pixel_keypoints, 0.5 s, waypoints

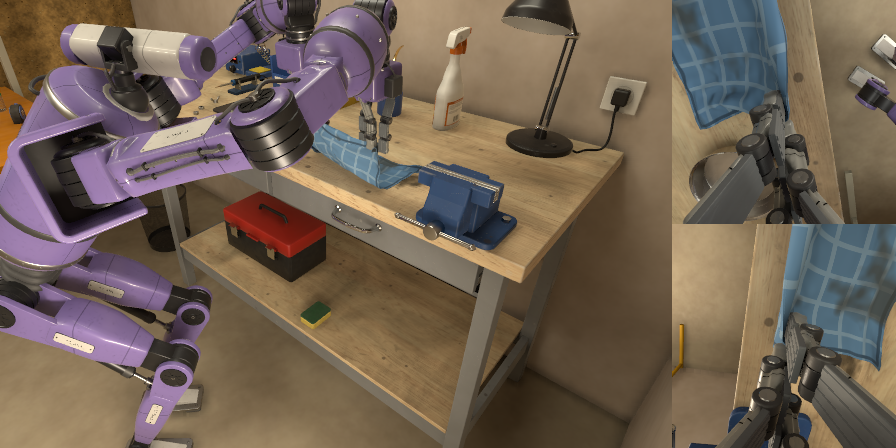R 78 -174 963, 4 81 59, 68 -45 57, 0. L -67 -262 1065, 5 80 59, -67 46 -58, 0. Camera 1397, 0 -84 -55

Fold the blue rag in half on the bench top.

R545275511542360513549353516 L476229504480308508486304507
